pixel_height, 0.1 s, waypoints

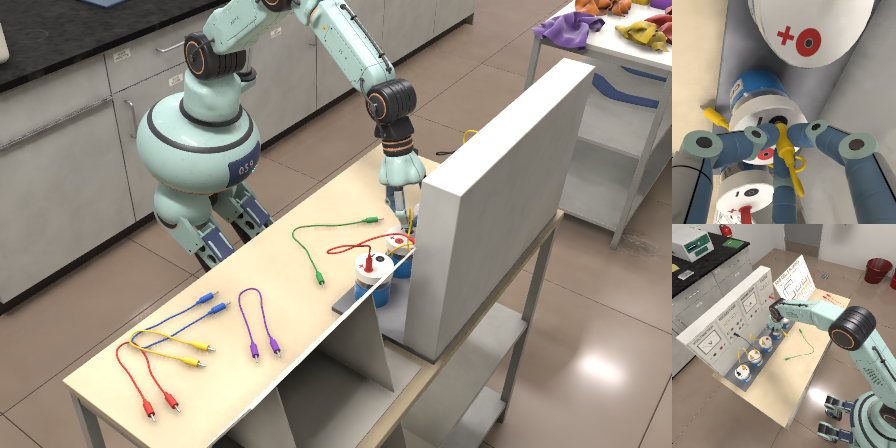R 170 859 1124, 20 94 -28, 62 -34 -70, 7, tips 0 -13 144, 10 6 144, -9 6 144. Base. Camera 984, 1 61 79, 100 -2 0

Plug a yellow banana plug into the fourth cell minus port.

R408225114499502500497t500516491i478487484m521488485 B499500500
